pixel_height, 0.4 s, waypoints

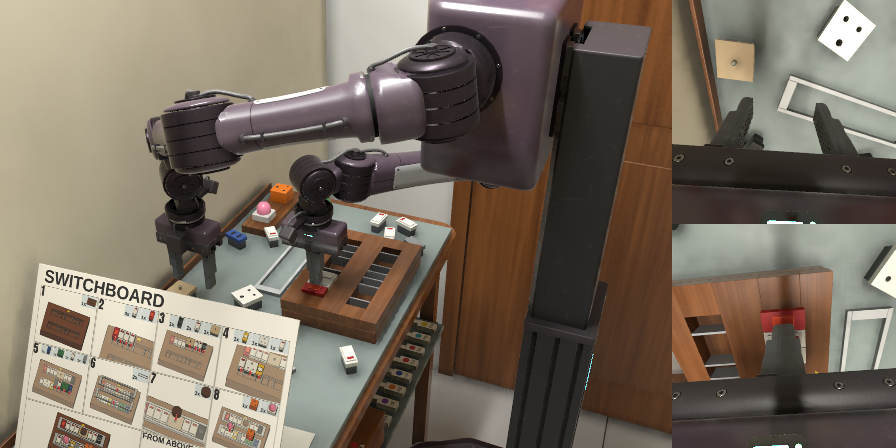R -46 835 1143, 0 100 0, -92 0 39, 0. L -268 818 1124, 0 100 0, 89 0 -45, 60. Base. Camera 935, -1 53 85, 100 1 0

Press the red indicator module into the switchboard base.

R313278100499500501501 L193275117 B500500500
